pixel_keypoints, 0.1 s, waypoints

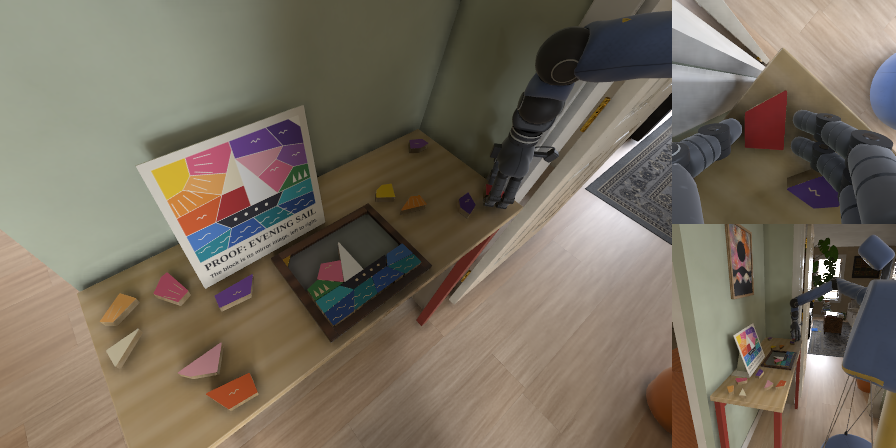R 409 -77 851, 4 60 80, -26 78 -57, 52, tips 0 -56 177, 15 19 178, -15 19 178. Base. Camera 629, 7 -60 -80

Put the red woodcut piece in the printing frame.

R675401500656441497657468502t500504500i500498500m500498500
